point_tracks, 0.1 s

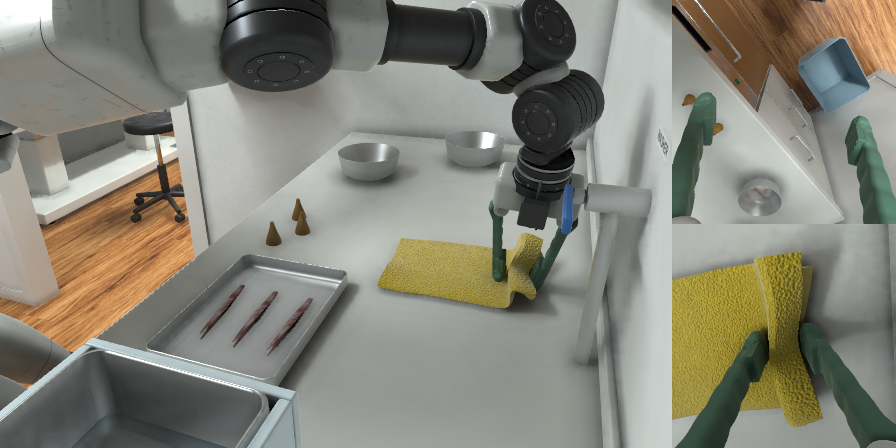R 254 67 753, 4 77 64, 93 21 -31, 32. L -316 -285 914, 3 90 44, -40 -39 83, 124. Camera 1318, -3 -90 -44
0: (533.9, 202.7, 0.677)
1: (498.4, 266.7, 0.762)
2: (536.9, 275.5, 0.745)
10: (134.3, -24.1, 0.862)
11: (143.6, 48.8, 0.974)
12: (153.1, 59.8, 0.854)

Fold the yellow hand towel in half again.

0: (529.9, 205.4, 0.679)
1: (498.7, 269.8, 0.763)
2: (529.6, 276.9, 0.749)
10: (135.0, -24.0, 0.862)
11: (144.2, 48.9, 0.974)
12: (153.7, 60.0, 0.854)
